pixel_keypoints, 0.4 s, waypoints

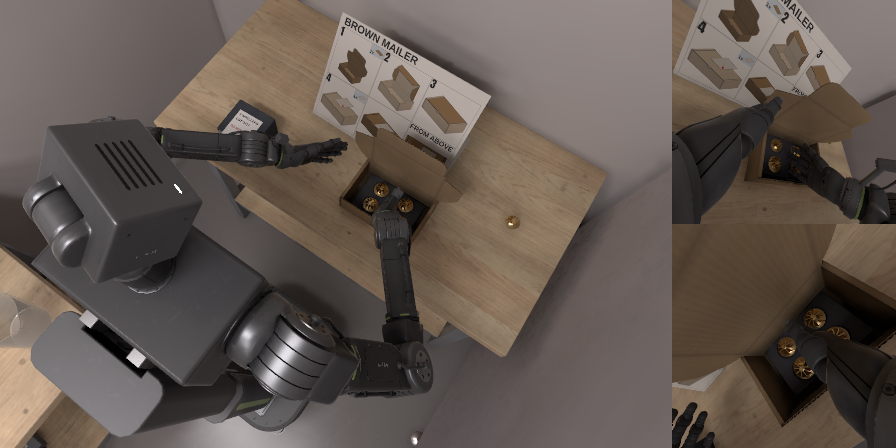R 88 -83 1196, -58 -58 57, 65 9 75, 25, tips 47 87 62, 23 120 81, 4 129 86, -10 120 84, -33 103 71. L 1 -131 1124, 81 58 4, -42 63 -65, 25, tips 47 -87 63, 22 -120 82, 4 -129 86, -15 -122 82, -33 -101 74. Base. Camera 1200, -1 -32 -95

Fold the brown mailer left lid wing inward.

R564490506529449507537451502t499499501i500500500m499499499r495503496l500500500 L473335524504390515515375509t500500500r500500499l499498497 B500500500
